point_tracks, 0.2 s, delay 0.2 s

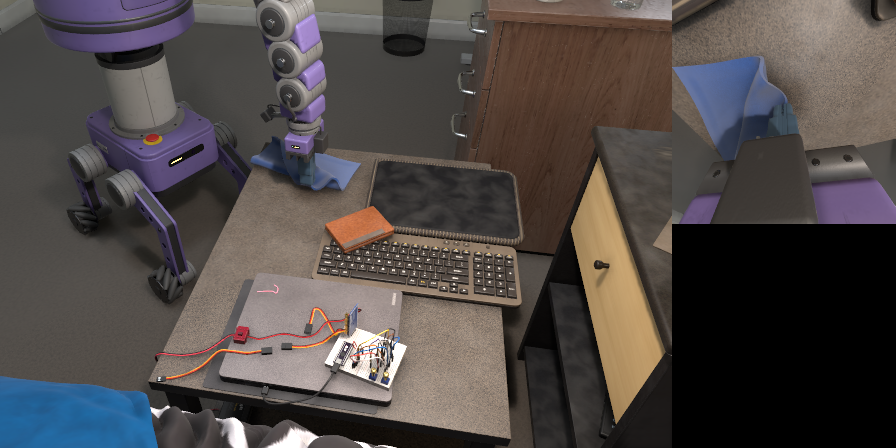R -62 -101 1171, 2 76 65, -33 62 -71, 1. Camera 1153, 0 -75 -66
0: (303.3, 128.4, 1.092)
1: (308.4, 173.8, 1.178)
2: (304.8, 179.4, 1.163)

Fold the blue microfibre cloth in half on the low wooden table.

0: (307.2, 117.9, 1.086)
1: (313.2, 164.4, 1.171)
2: (308.8, 169.5, 1.158)
